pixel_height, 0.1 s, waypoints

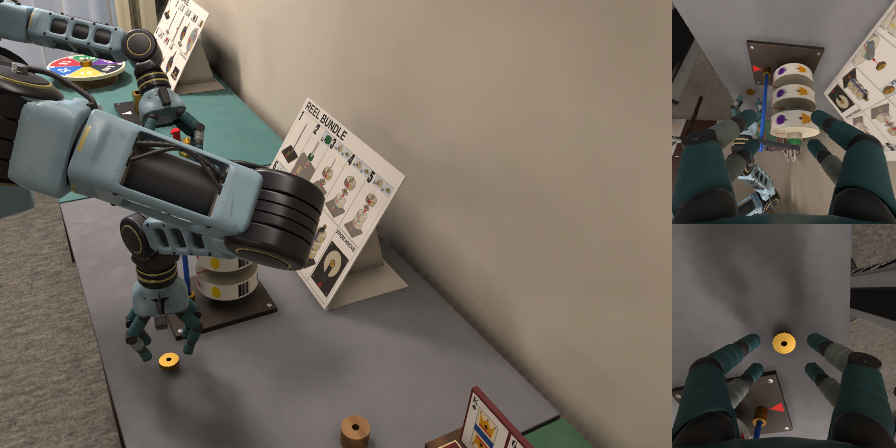R -244 711 741, 0 100 0, -96 0 -28, 48, tips 19 -32 131, 19 32 131, -19 32 131, -19 -32 131. L -275 524 1043, 37 73 -58, 84 0 54, 56, tips 18 36 131, 19 -36 131, -19 -35 131, -19 35 131. Base. Camera 768, 3 53 85, 100 -5 0

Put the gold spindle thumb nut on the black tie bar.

R166343053500500500501t500499500i500500500m500502500r500499500 L177157244500500500501t500500500i500499501m500500500r500500500 B500499500
